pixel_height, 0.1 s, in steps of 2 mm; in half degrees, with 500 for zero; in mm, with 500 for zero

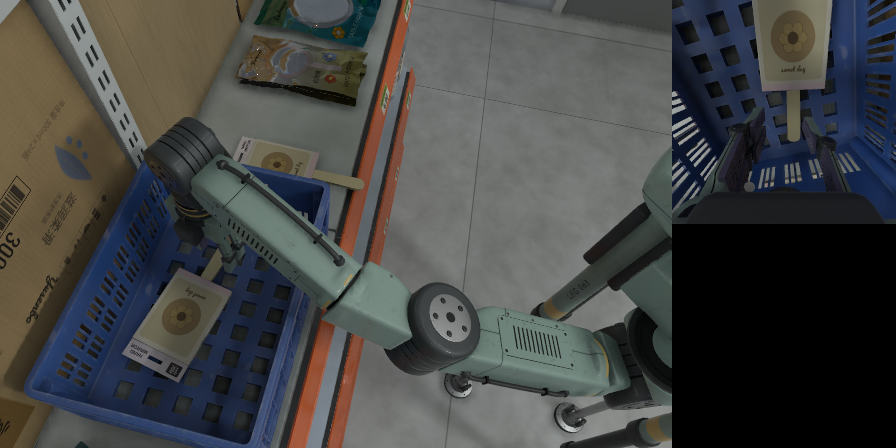R -163 723 359, -1 100 0, -89 -1 45, 48. Camera 1766, 3 87 49, 100 -4 0

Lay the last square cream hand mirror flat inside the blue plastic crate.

R222235547499511502500
